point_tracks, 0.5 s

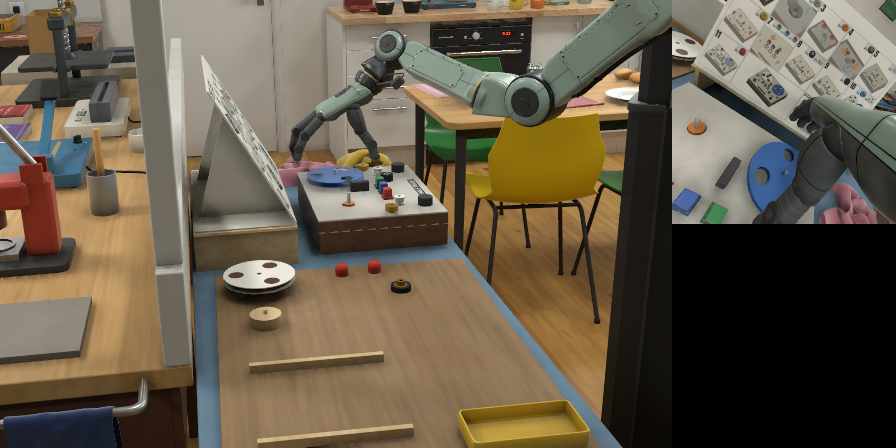R 0 -143 1933, -3 96 27, -99 2 -16, 115, tips 19 -29 138, 27 141 139, 6 141 140, -16 142 135. Base. Camera 656, -2 -94 -34
0: (336.4, 101.4, 1.900)
1: (365.6, 156.6, 1.944)
2: (303.9, 157.1, 1.922)
3: (0.019, -0.029, 0.138)
4: (0.027, 0.141, 0.139)
5: (0.006, 0.141, 0.140)
6: (-0.016, 0.142, 0.135)
base: (0.000, 0.000, 0.000)

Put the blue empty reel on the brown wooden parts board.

0: (333.5, 104.2, 1.923)
1: (362.1, 158.8, 1.968)
2: (301.1, 158.9, 1.946)
